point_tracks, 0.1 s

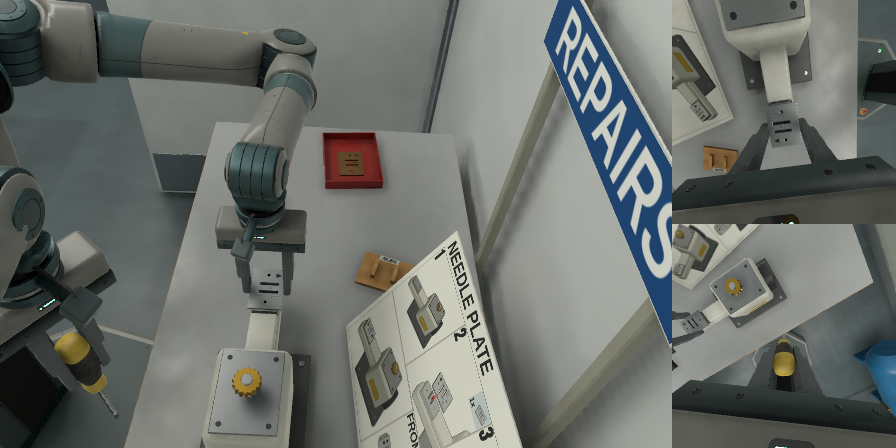R -285 159 614, -4 66 75, -65 55 -52, 29. L -115 101 908, -4 66 75, -100 -5 -1, 56. Base. Camera 870, 4 -66 -75
0: (44.3, 306.2, 0.524)
1: (101.2, 349.5, 0.626)
2: (62.5, 379.2, 0.601)
10: (261.9, 237.6, 0.818)
11: (243.3, 282.4, 0.908)
12: (288.7, 284.8, 0.908)
base: (0.000, 0.000, 0.000)

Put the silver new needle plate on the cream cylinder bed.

0: (44.3, 305.9, 0.524)
1: (90.1, 357.8, 0.619)
2: (74.2, 370.0, 0.608)
10: (262.1, 238.1, 0.817)
11: (238.6, 282.5, 0.907)
12: (293.6, 285.4, 0.908)
